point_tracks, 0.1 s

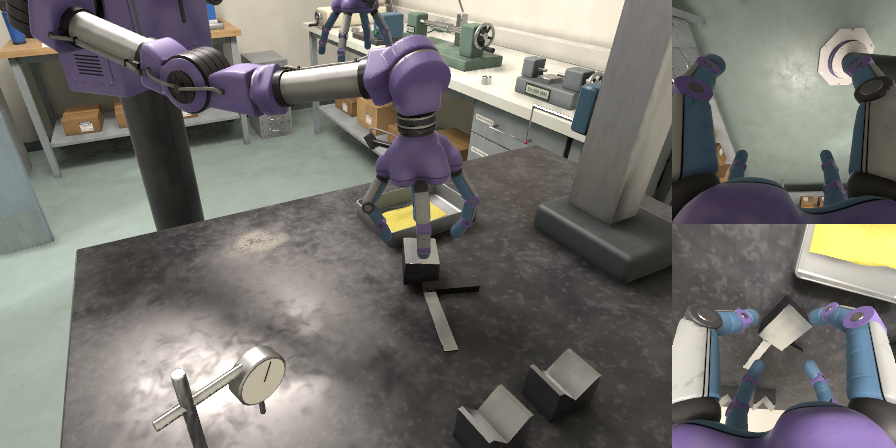R 148 10 793, 13 86 49, 99 -6 -14, 100, tips 0 -60 179, 60 0 179, 0 60 179, -60 0 179. L 58 -520 1362, 2 85 53, -39 50 -77, 195, tips 0 110 179, 110 0 179, 0 -110 179, -110 0 179. Camera 528, -2 -85 -53
0: (417.2, 165.5, 0.734)
1: (385.2, 231.0, 0.801)
2: (455.0, 226.9, 0.784)
3: (0.000, -0.060, 0.179)
4: (0.060, 0.000, 0.179)
5: (0.000, 0.060, 0.179)
6: (-0.060, 0.000, 0.179)
10: (354.3, 6.3, 1.298)
11: (340.7, 57.9, 1.279)
12: (366.4, 43.4, 1.446)
13: (0.000, 0.110, 0.179)
14: (0.110, 0.000, 0.179)
15: (0.000, -0.110, 0.179)
16: (-0.110, 0.000, 0.179)

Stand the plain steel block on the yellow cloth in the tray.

0: (417.6, 169.3, 0.738)
1: (385.9, 234.1, 0.806)
2: (455.2, 230.2, 0.788)
